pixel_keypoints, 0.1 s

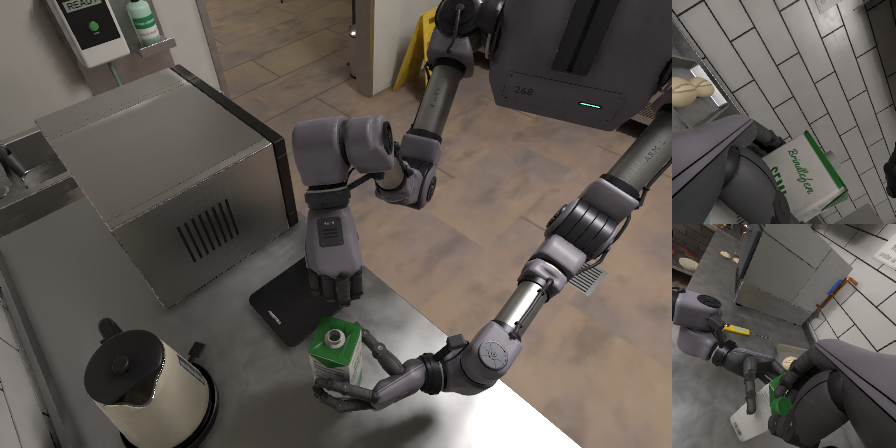R 18 96 644, 5 67 74, 13 73 -67, 19, tips 14 30 124, 22 62 125, 5 65 126, -12 58 122, -31 60 109. L 7 218 669, -86 -44 27, 51 -65 56, 96, tips 15 12 123, 26 -102 125, 5 -106 126, -16 -106 122, -40 -102 103. Base. Camera 812, -5 -67 -74

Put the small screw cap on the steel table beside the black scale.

R512511534514573522514592539t502513496i500494498m500490496r500500500l500500500 L578762495528658495493747495t500500500i501497499m500500500r500500500l500500500
